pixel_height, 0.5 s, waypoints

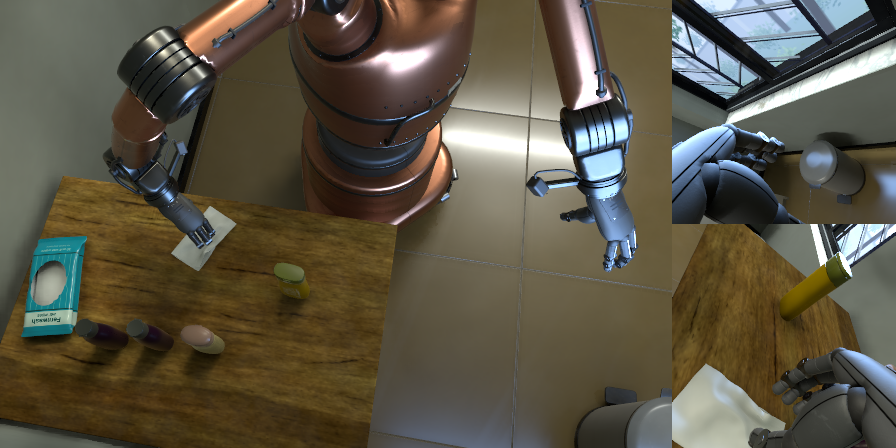R -297 1063 404, -4 100 3, 71 4 -70, 34, tips 13 17 104, 18 63 105, 4 64 105, -11 63 102. L 373 838 292, 0 100 0, -58 0 81, 81, tips 13 10 103, 18 -89 104, 3 -89 105, -11 -90 102. Camera 1131, -2 93 36, 100 2 0

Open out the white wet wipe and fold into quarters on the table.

R208219058495586499499t500499500i500499500m500498500r500500500 L587239292
